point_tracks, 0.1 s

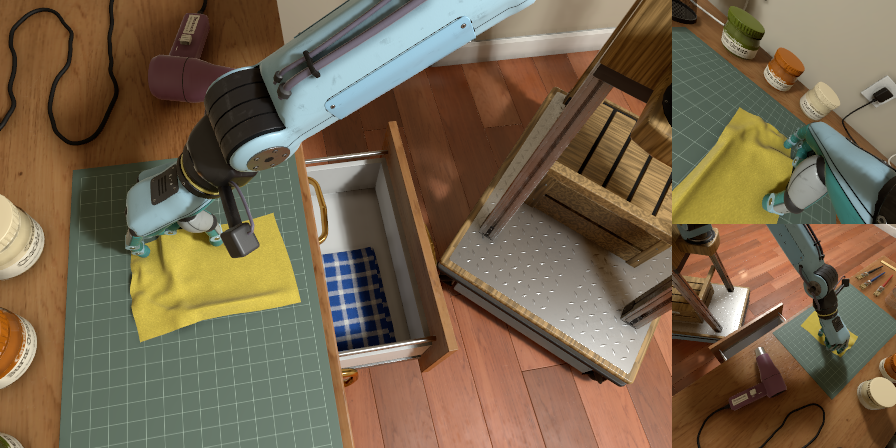R -196 24 627, -6 43 90, -98 15 -13, 49, tips 15 3 125, 15 91 125, 6 43 75, -10 41 66, -21 39 60. Camera 1425, 5 -42 -90
0: (151.7, 196.9, 0.519)
1: (206.0, 238.3, 0.632)
2: (149.6, 247.0, 0.623)
3: (0.015, 0.003, 0.125)
4: (0.015, 0.091, 0.125)
5: (0.006, 0.043, 0.075)
6: (-0.010, 0.041, 0.066)
7: (-0.021, 0.039, 0.060)

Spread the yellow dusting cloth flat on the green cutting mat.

0: (152.4, 197.3, 0.521)
1: (210.5, 237.9, 0.634)
2: (145.6, 247.9, 0.624)
3: (0.015, -0.005, 0.125)
4: (0.021, 0.098, 0.125)
5: (0.006, 0.043, 0.074)
7: (-0.021, 0.039, 0.059)
